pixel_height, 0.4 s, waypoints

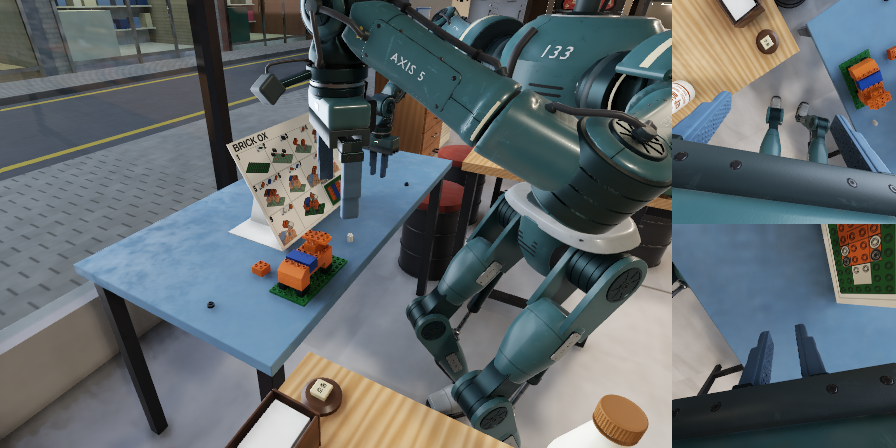R 136 478 1153, -1 100 0, -79 0 61, 26. L 2 215 466, 0 100 0, -26 0 97, 110. Base. Camera 575, 0 50 86, 100 0 0

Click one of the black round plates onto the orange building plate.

R392168082500503500500 L335187359 B500500500
